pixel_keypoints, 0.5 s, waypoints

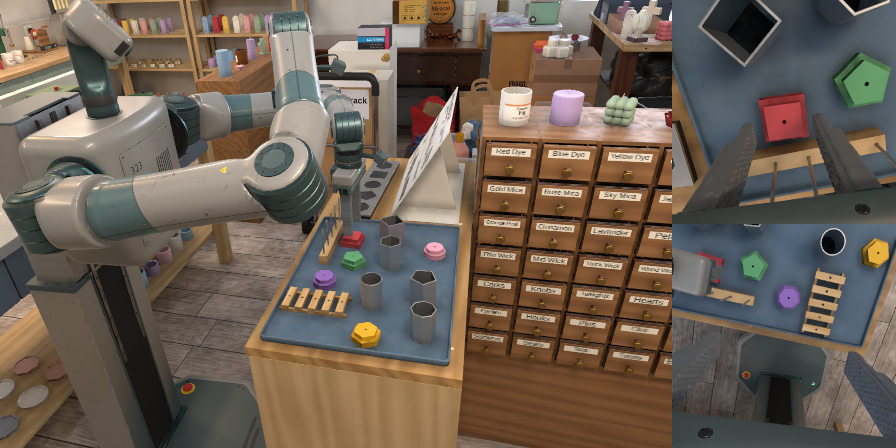R -68 -122 1039, 5 86 50, -18 50 -85, 128. L 42 -1 1294, 6 86 51, -31 50 -81, 59. Camera 715, -6 -86 -50

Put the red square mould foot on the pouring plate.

R461326500474390500457433500 L513447510511521509519498509
